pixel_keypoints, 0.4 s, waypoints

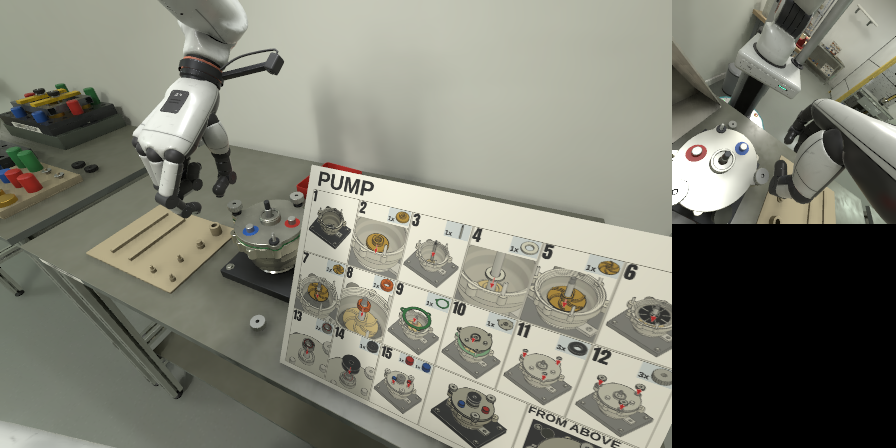R -219 -33 528, 2 80 60, -40 55 -73, 19, tips 24 37 155, 24 95 156, 9 61 105, -14 57 94, -30 55 85. Camera 1321, -5 -77 -63

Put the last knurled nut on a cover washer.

R339402411371494430363520411t500500500i501500500m500500500l500500500
